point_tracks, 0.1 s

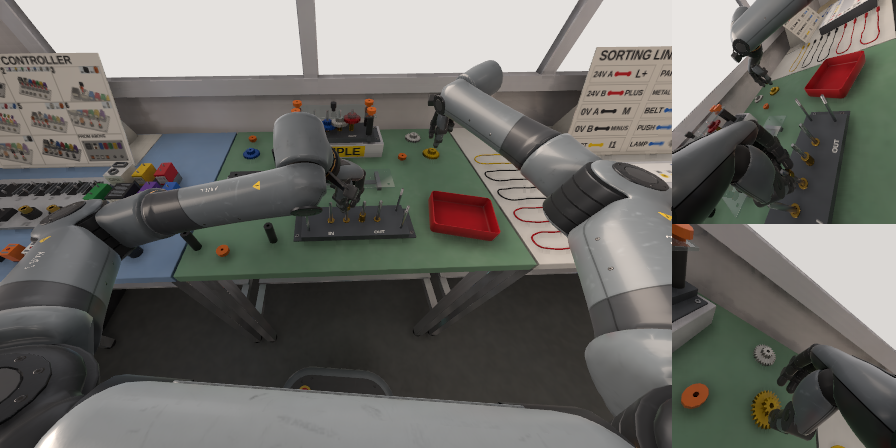R 320 -274 719, 0 63 78, 16 -77 62, 33, tips 16 23 124, 26 72 125, 6 72 124, -13 40 67. L 25 -46 514, -1 63 78, -61 62 -50, 6, tips 17 -35 123, 25 -59 125, 6 -57 125, -14 -43 56. Base. Camera 1251, 0 -62 -78
0: (449.4, 97.7, 0.625)
1: (435.6, 142.0, 0.702)
2: (433.7, 133.3, 0.735)
3: (0.016, 0.023, 0.124)
4: (0.026, 0.072, 0.125)
5: (0.006, 0.072, 0.124)
6: (-0.013, 0.040, 0.067)
10: (349.0, 158.6, 0.420)
11: (342.7, 206.4, 0.507)
12: (349.4, 199.8, 0.520)
13: (0.017, -0.035, 0.123)
14: (0.025, -0.059, 0.125)
15: (0.006, -0.057, 0.125)
16: (-0.014, -0.043, 0.056)
base: (0.000, 0.000, 0.000)

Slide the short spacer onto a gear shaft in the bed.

0: (449.3, 97.7, 0.625)
1: (435.6, 142.0, 0.702)
2: (433.6, 133.2, 0.735)
3: (0.017, 0.022, 0.124)
4: (0.026, 0.072, 0.124)
6: (-0.013, 0.040, 0.066)
10: (348.4, 169.0, 0.439)
11: (343.2, 212.5, 0.528)
12: (348.2, 207.6, 0.538)
13: (0.017, -0.043, 0.121)
14: (0.025, -0.055, 0.123)
15: (0.006, -0.052, 0.123)
16: (-0.013, -0.042, 0.056)
